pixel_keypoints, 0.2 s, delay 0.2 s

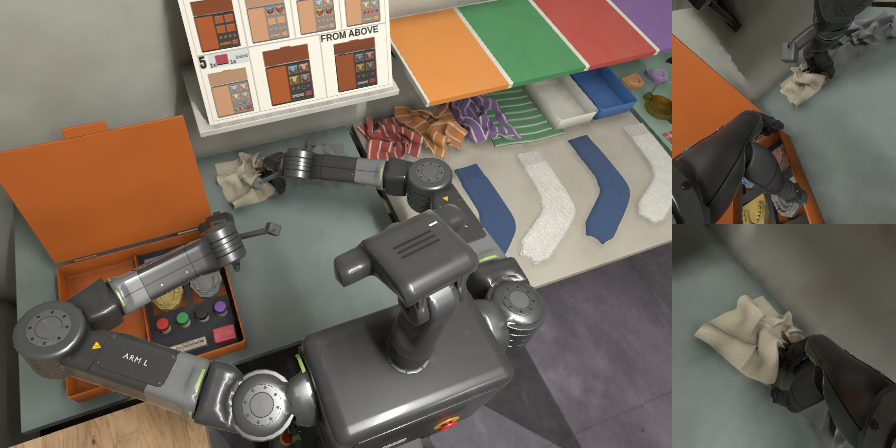R -166 -110 1317, -7 51 86, -53 -75 40, 33, tips 15 23 124, 21 71 126, 4 71 125, -12 72 122, -28 74 109. L -245 49 1106, -7 51 86, 34 82 -46, 96, tips 15 12 123, 21 -104 125, 4 -106 125, -12 -107 122, -28 -103 103. Base. Camera 1901, 7 -51 -86

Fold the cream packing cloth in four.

R438400502445453501434430503t500500500i500500499m500500499r500500500l500500500 L387489500400562500389499500t500500500i500498499m500500499r500500499l500499499 B500500500
